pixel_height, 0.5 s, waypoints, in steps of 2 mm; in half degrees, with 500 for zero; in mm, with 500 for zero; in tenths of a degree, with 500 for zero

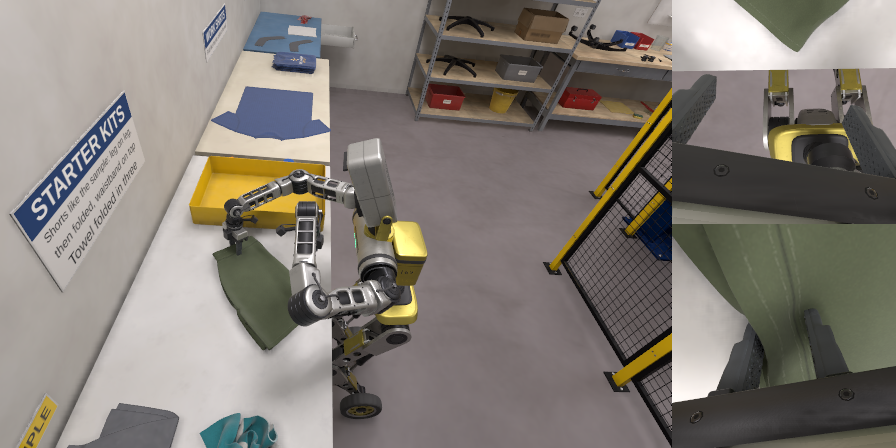R -297 1194 1061, -1 99 -15, 71 -9 -70, 35. L 12 929 802, 9 100 -2, 23 0 97, 107. Base. Camera 2010, 7 68 73, 99 -11 0

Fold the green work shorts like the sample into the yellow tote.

R236251405495499494489 L309259540 B500500500
